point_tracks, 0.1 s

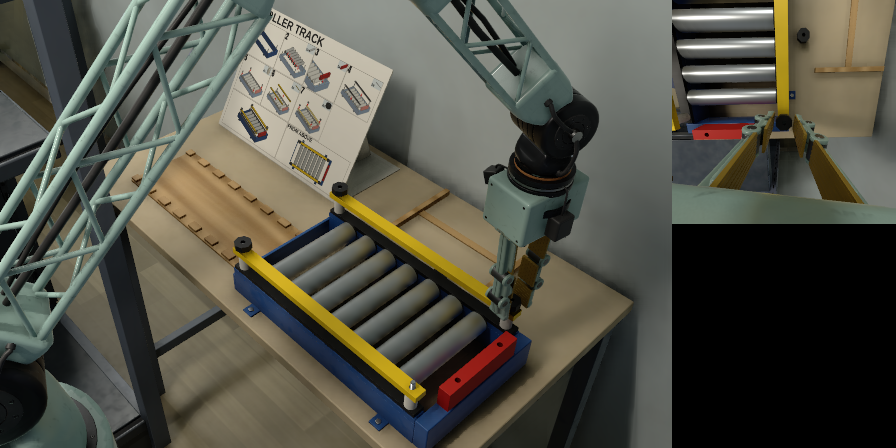R 280 116 1180, 0 76 65, 83 -36 42, 38. Camera 990, 0 -76 -65
0: (524.3, 240.1, 1.102)
1: (498.2, 303.7, 1.168)
2: (524.9, 289.0, 1.192)

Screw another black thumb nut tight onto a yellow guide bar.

0: (523.7, 240.0, 1.102)
1: (502.1, 302.3, 1.170)
2: (519.7, 290.3, 1.190)
